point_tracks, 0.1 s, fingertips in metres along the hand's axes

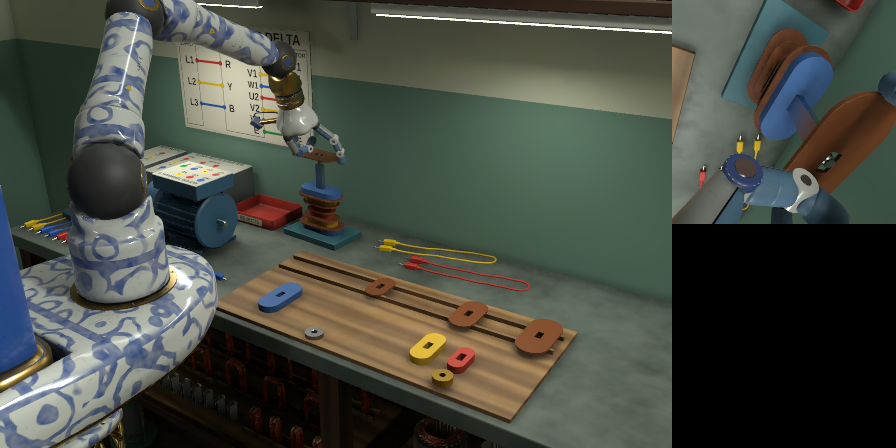R -60 -137 1595, 23 78 58, 61 -58 54, 101, tips 0 27 98, 67 35 145, -64 34 146. Base. Camera 693, -3 -92 -39
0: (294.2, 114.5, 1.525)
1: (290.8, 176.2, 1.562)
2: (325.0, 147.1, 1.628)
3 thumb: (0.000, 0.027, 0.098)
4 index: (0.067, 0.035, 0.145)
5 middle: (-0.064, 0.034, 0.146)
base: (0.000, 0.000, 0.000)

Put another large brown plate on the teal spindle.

0: (294.5, 120.6, 1.530)
1: (293.2, 180.0, 1.571)
2: (323.2, 154.4, 1.629)
3 thumb: (0.000, 0.027, 0.099)
4 index: (0.057, 0.034, 0.147)
5 middle: (-0.051, 0.032, 0.148)
